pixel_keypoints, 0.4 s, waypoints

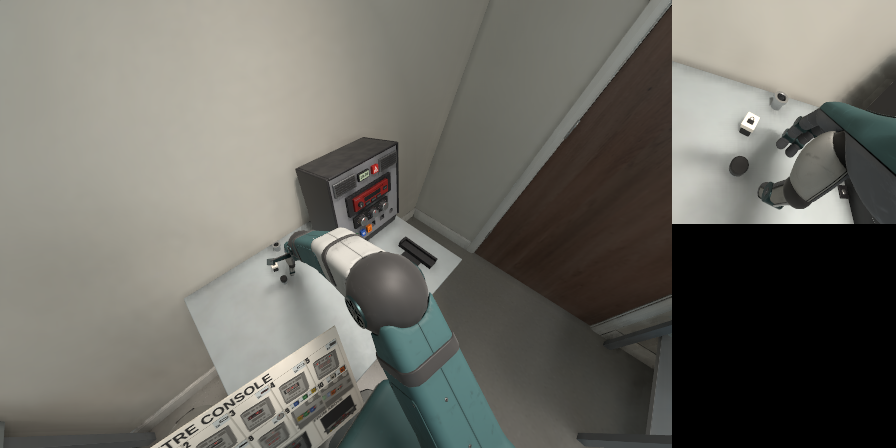R -163 150 804, -13 79 60, -28 -61 74, 46, tips 15 16 124, 21 77 126, 4 77 125. Base. Head 42 48. Camera 790, 0 -67 -74

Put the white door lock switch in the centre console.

R430511541440558528435540536t500500500m500500500 B500500500
